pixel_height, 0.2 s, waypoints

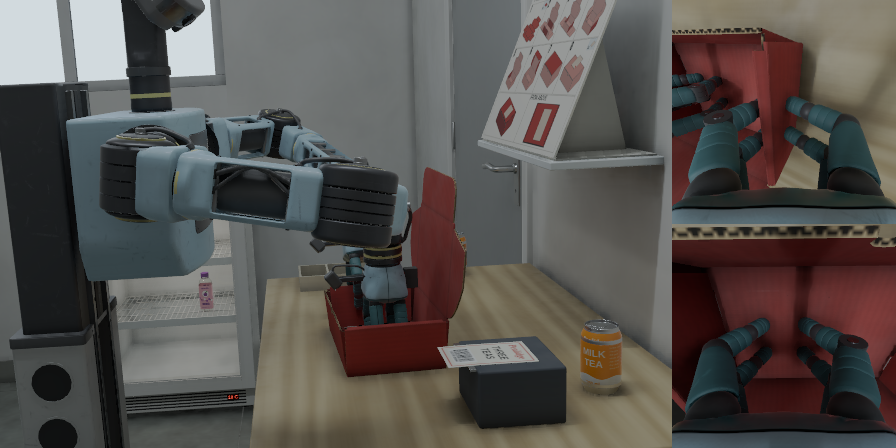R 59 415 1178, 0 100 0, -12 0 99, 28, tips 19 -22 131, 19 22 131, -19 23 131, -19 -22 131. L 37 390 1331, 6 92 -39, -11 40 91, 7, tips 19 8 124, 19 -15 129, -19 -15 129, -19 7 123. Base. Camera 433, -1 18 98, 100 5 0

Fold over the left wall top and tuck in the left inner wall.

R384350009500500500498t500501500i500499501m500502500r500497501 L367304039498502501494t500497499i500510496m500510496r500494497 B500500500
